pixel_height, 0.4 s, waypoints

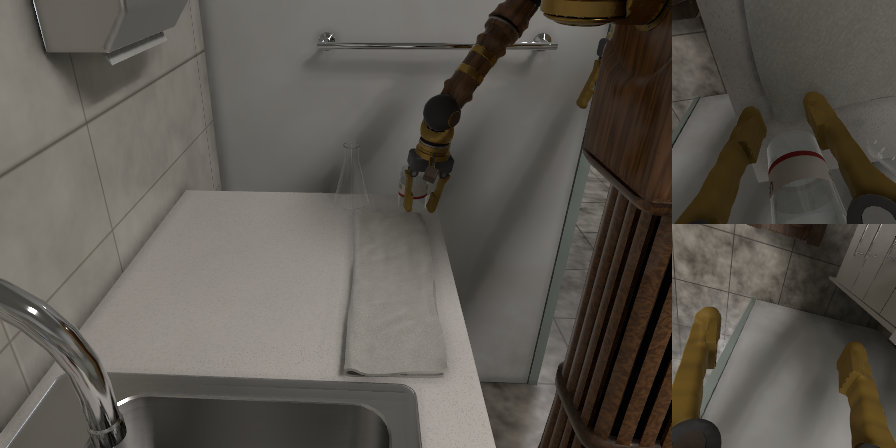R 560 281 1043, 0 100 -1, -100 0 6, 100. L 180 493 1010, -12 99 9, -99 -11 -10, 35. Camera 538, 0 47 88, 100 1 0

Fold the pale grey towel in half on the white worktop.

R610101257 L421213021500501500500
